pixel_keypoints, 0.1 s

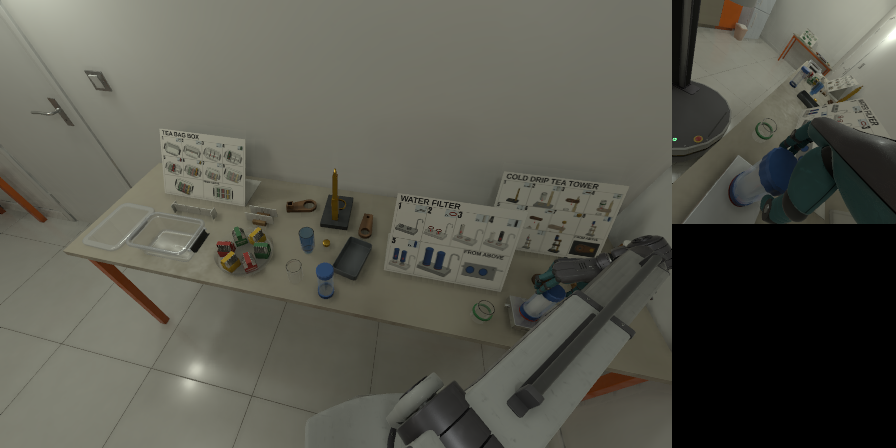R 636 197 817, 0 67 74, -97 -16 15, 64, tips 15 8 122, 24 87 123, 6 87 123, -9 31 78, -18 32 70. Base. Head -2 48. Camera 914, 0 -67 -74

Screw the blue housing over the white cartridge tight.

R741565500728602501702596498t500509500i500492500m500491500r500500499l500500500 B500500500
